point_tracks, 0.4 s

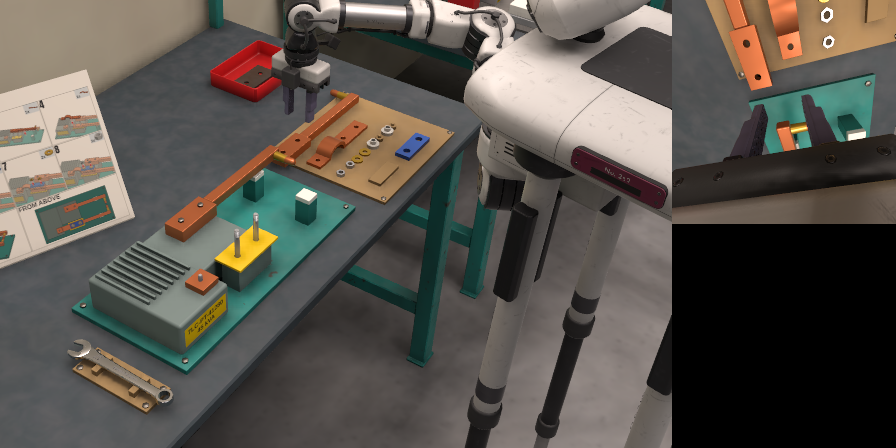R -75 -229 1920, -5 78 63, 84 37 -39, 40. Base. Camera 2044, 5 -77 -63
0: (300.0, 58.7, 1.845)
1: (286.4, 105.9, 1.932)
2: (310.6, 115.5, 1.909)
base: (0.000, 0.000, 0.000)

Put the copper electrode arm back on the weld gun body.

0: (312.5, 42.0, 1.925)
1: (298.5, 87.7, 2.013)
2: (322.0, 96.9, 1.990)
